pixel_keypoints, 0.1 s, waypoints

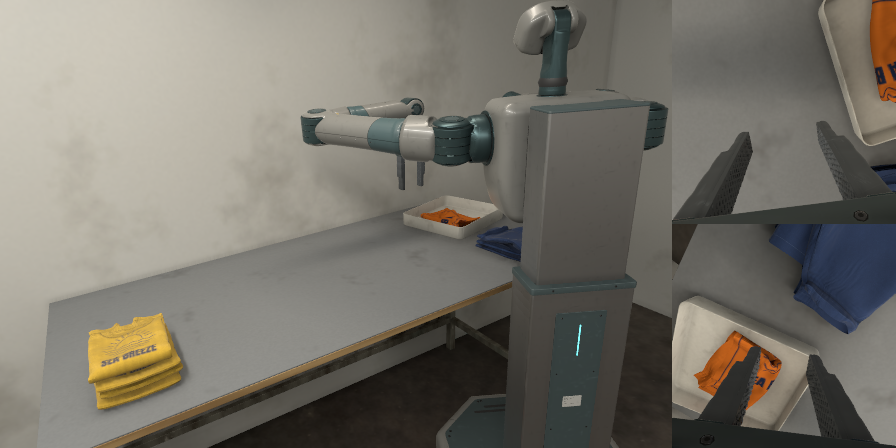R 552 -158 1608, -5 86 51, -52 41 -75, 50. L 264 -139 1629, 6 94 32, 87 -21 45, 70. Base. Camera 665, -8 -94 -34

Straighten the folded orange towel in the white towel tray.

done
